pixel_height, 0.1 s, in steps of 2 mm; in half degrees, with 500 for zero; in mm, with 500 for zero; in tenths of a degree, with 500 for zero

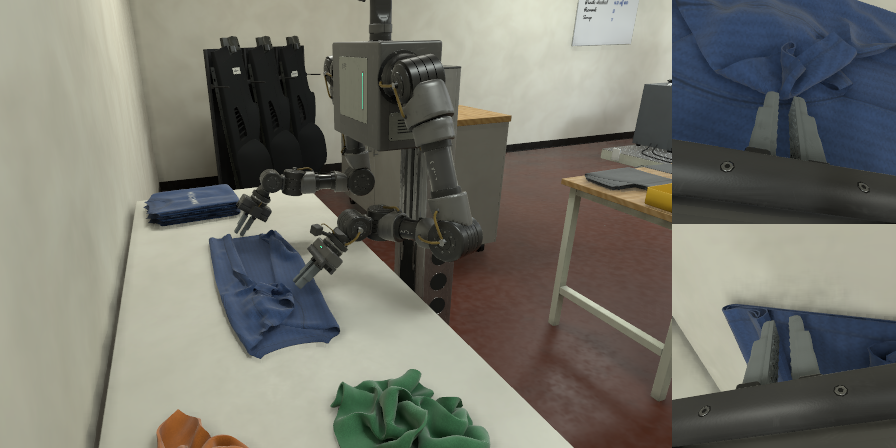R -349 614 1521, -56 81 -19, 76 59 27, 12. L -110 596 1109, -71 65 -27, -36 0 93, 12. Base. Camera 1446, -1 36 93, 100 2 0

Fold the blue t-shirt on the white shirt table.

R243229417503500490508 L304278427502500497508 B500500500
